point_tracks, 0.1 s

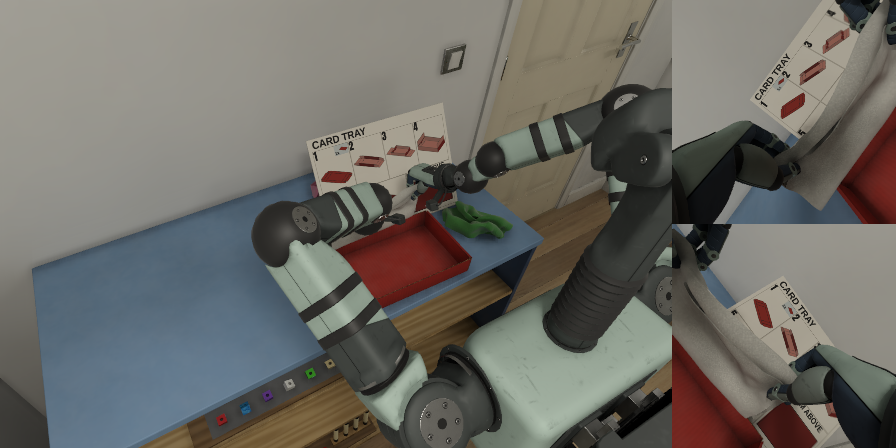R 187 -74 1097, -16 52 84, -55 -75 36, 0, tips 12 32 106, 19 42 106, 4 46 107, -11 39 103. L 17 -11 1034, -10 49 86, 34 83 -44, 3, tips 13 -32 104, 17 -47 105, 4 -47 104, -11 -44 102. Base. Camera 911, 0 -71 -71
0: (427.1, 161.8, 0.996)
1: (413.4, 195.8, 1.093)
2: (408.4, 189.9, 1.101)
3: (0.012, 0.032, 0.106)
4: (0.019, 0.042, 0.106)
5: (0.004, 0.046, 0.107)
6: (-0.011, 0.039, 0.103)
10: (349.0, 189.5, 0.931)
11: (344.1, 222.5, 1.029)
12: (340.6, 214.4, 1.039)
13: (0.013, -0.032, 0.104)
14: (0.017, -0.047, 0.105)
15: (0.004, -0.047, 0.104)
16: (-0.011, -0.044, 0.102)
base: (0.000, 0.000, 0.000)

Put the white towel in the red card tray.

0: (432.6, 163.0, 1.014)
1: (418.7, 196.3, 1.111)
2: (413.8, 190.5, 1.119)
3: (0.015, 0.062, 0.093)
4: (0.016, 0.026, 0.098)
5: (0.004, 0.035, 0.101)
6: (-0.010, 0.039, 0.103)
10: (357.0, 190.0, 0.950)
11: (351.2, 221.9, 1.050)
12: (348.2, 214.8, 1.059)
13: (0.015, -0.051, 0.095)
14: (0.017, -0.034, 0.100)
15: (0.004, -0.043, 0.102)
16: (-0.011, -0.042, 0.102)
